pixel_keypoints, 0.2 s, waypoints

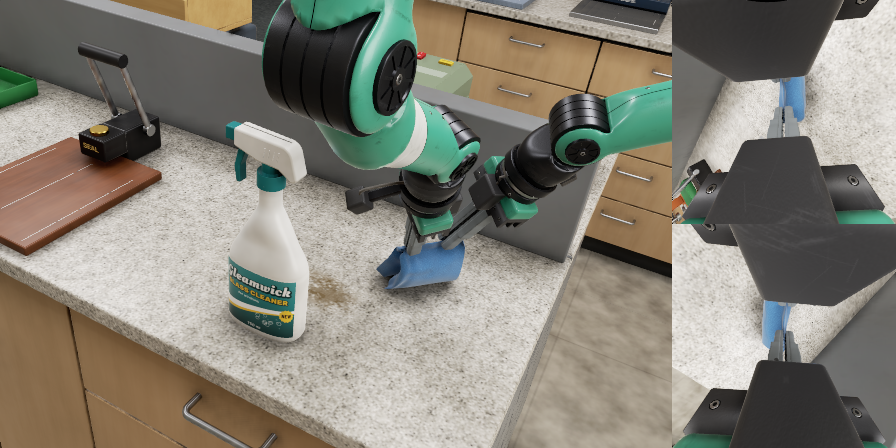R 156 19 884, -46 50 74, -27 -87 42, 3. L 103 26 866, -1 44 90, 28 87 -42, 2. Base. Camera 575, 8 -83 -55

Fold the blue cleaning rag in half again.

R680502485622572490618554487 L598521483586581489581563486 B500500500
